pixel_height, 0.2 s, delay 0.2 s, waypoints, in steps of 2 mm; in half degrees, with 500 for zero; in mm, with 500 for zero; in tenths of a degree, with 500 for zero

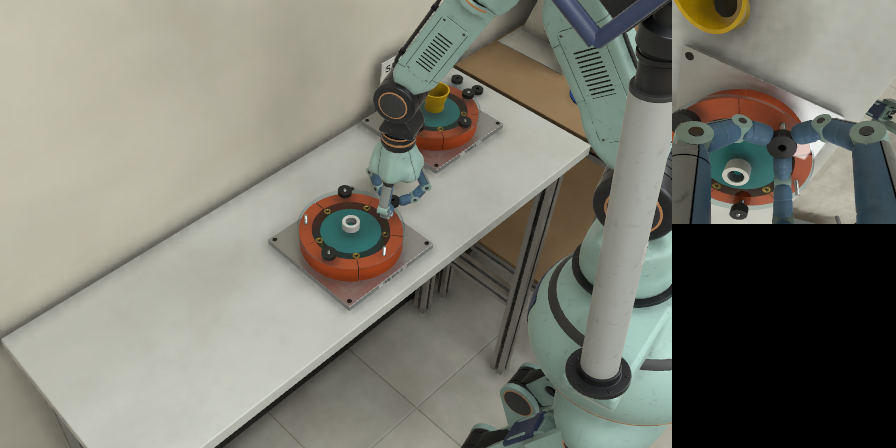R 111 1022 1033, 0 100 0, 62 0 -78, 21, tips 0 -20 131, 16 7 132, -16 8 132. Base. Camera 1932, 0 72 69, 100 -1 0

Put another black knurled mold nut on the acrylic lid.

R392205454500500500485t500503498i494497497m505496497 B500499500
